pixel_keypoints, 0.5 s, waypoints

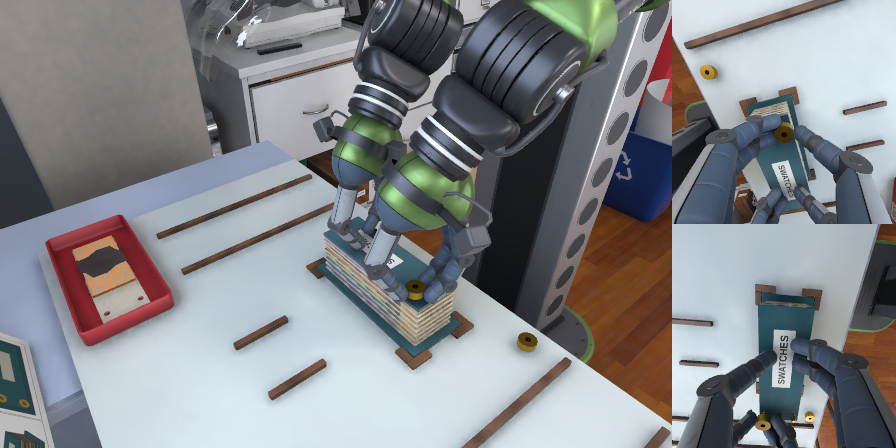R 38 11 571, 3 80 59, 69 -45 57, 14, tips 0 -16 144, 12 15 146, -12 15 146. L 84 64 490, 3 80 60, -96 19 -21, 15, tips 0 19 145, 12 -12 147, -12 -15 147. Base. Camera 446, -3 -80 -60

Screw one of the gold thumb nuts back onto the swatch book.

R531383504520525502540504506t500499500i500502501m500501501 L587445500569584518586595484t500494498i500504498m500505498 B500500500
